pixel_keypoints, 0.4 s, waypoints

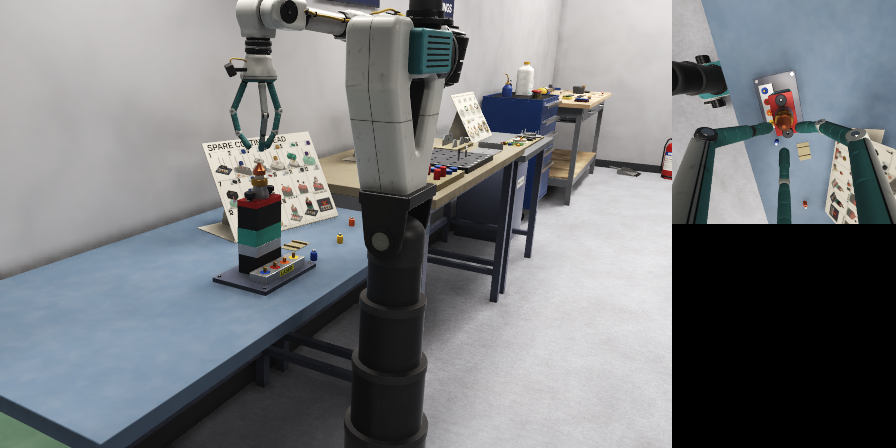R -179 -184 1379, -3 96 28, -33 -28 90, 36, tips 0 -24 199, 21 12 199, -21 13 199. Base. Camera 548, 3 -96 -29

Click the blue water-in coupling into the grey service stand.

R422301499425383497419376502t500501500i500499500m500500500 B499500500
